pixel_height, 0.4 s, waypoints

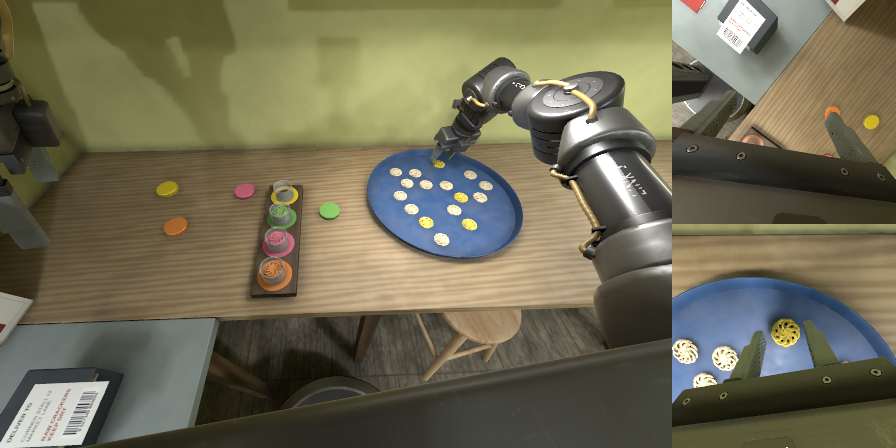R 340 507 680, -8 95 30, 96 0 28, 48. L -352 219 208, -26 95 -15, -50 0 87, 110. Base. Head -9 52. Camera 546, 0 78 62, 100 0 0

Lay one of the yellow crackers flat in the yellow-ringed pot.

R439160020500500500500 B500500500
